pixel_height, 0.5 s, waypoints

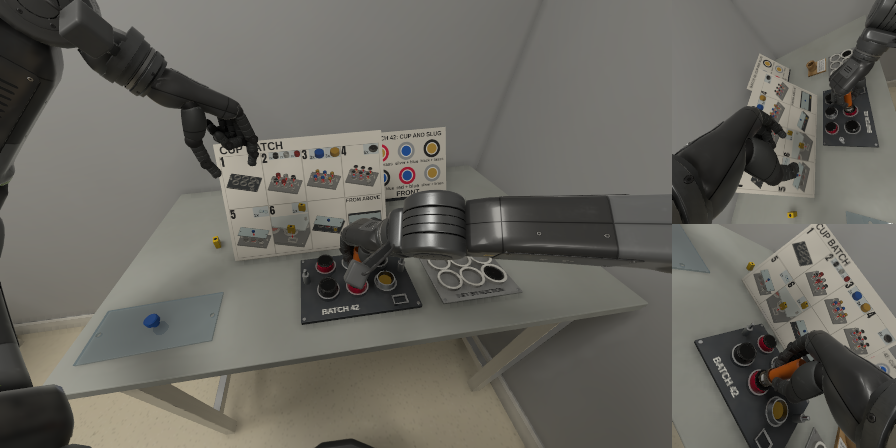R 29 363 295, -1 99 12, -60 -10 79, 13, tips 16 31 124, 24 59 125, 6 59 125, -10 43 56, -22 42 51. L -178 159 349, 1 100 0, -78 0 -62, 28, tips 15 -17 124, 15 -77 126, 6 -43 74, -10 -40 66, -21 -39 60. Base. Camera 461, -3 65 76, 100 4 0

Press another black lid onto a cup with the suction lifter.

R364271095531500525487t502523491i498487495m499488495r500500500l500500500 L233163302500500500500t500500500i500500500m500500500r500500500l500500500 B500500500
